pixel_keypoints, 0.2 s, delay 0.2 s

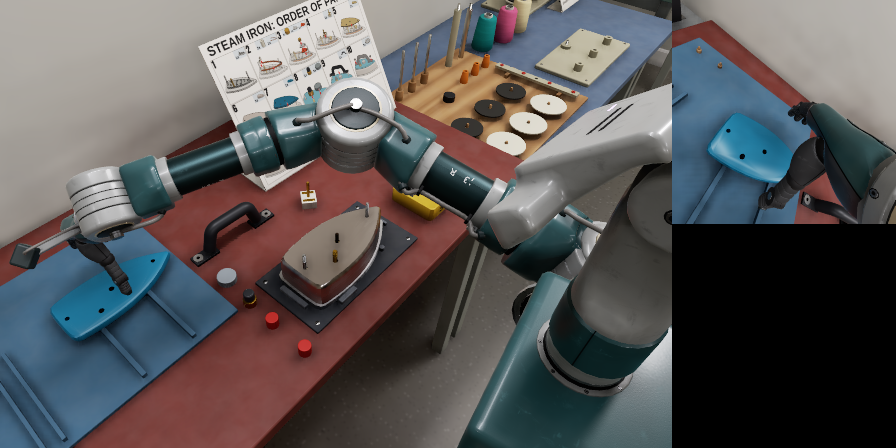R -368 65 789, 0 68 73, -75 -49 45, 96, tips 15 -23 117, 21 117 118, 4 117 119, -13 118 115, -28 112 97. Base. Camera 707, 0 -69 -72

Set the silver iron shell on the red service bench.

R282456491328568491285511492t499500500i500500500m500500500r500500500l500503497
